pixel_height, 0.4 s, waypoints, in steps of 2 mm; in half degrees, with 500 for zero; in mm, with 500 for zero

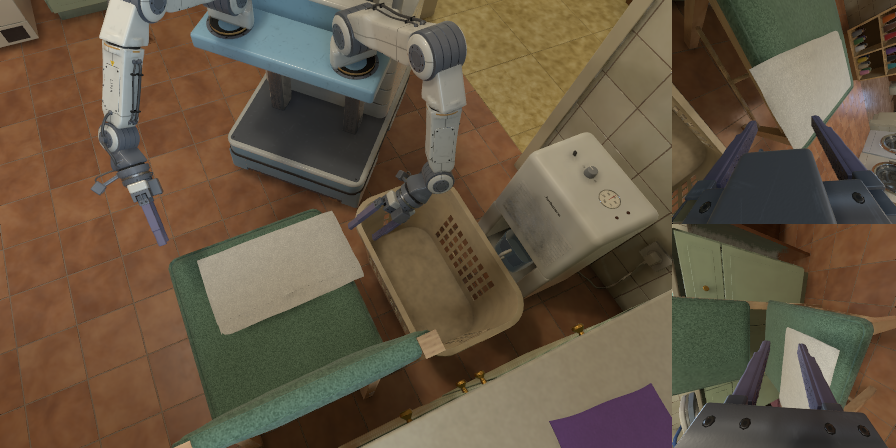R -361 947 416, 34 57 -75, -23 82 52, 40. L 120 1048 494, -64 73 -25, -76 -65 3, 80. Camera 1606, 4 90 44, 100 -4 0

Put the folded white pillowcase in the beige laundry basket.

R161238329 L363231252512473545500
